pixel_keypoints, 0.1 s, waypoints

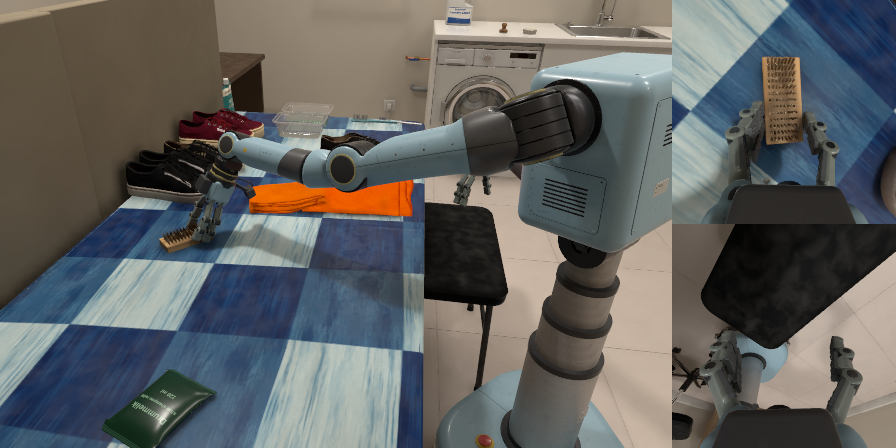R 433 -77 1611, 4 91 42, 81 -28 52, 104. L -337 17 1239, -47 85 24, -55 -50 67, 51. Camera 1391, 1 -87 -49

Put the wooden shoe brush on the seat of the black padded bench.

R639408500622470500649455500 L381446500356500498365519503
